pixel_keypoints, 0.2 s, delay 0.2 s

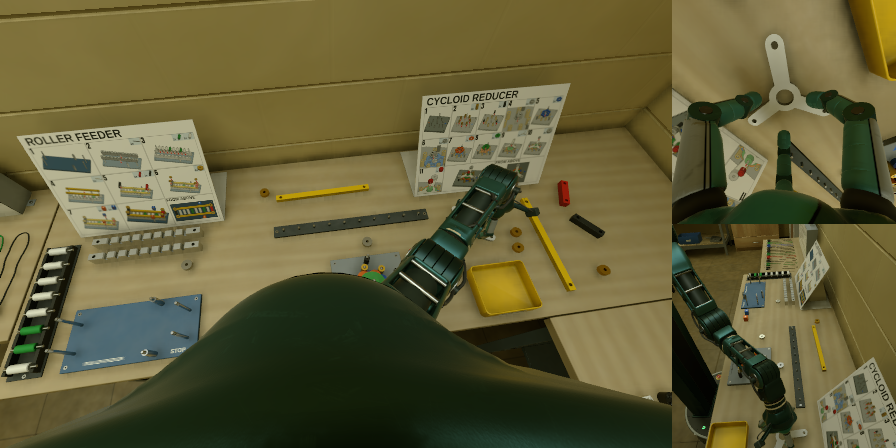R 394 -9 832, 0 47 88, -85 47 -25, 60, tips 0 -38 152, 33 19 153, -33 19 153. Base. Camera 792, 0 -48 -88

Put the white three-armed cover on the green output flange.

R648472552t500500500i500501500m500500500 B500500500
